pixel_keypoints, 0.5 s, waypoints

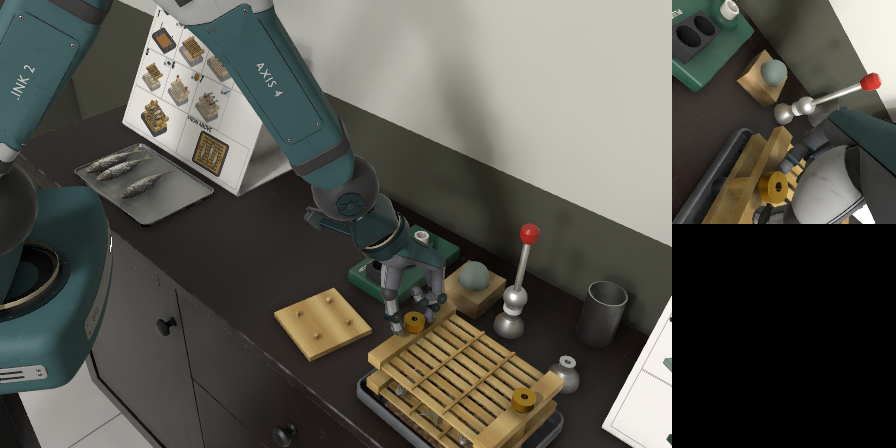R 104 126 894, 3 94 33, 84 -20 50, 23, tips 15 20 124, 16 74 125, 6 43 74. Base. Camera 1597, 1 -80 -60

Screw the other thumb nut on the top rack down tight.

R533521535566651495583626510t500500500i500500500m500500500 B500500500
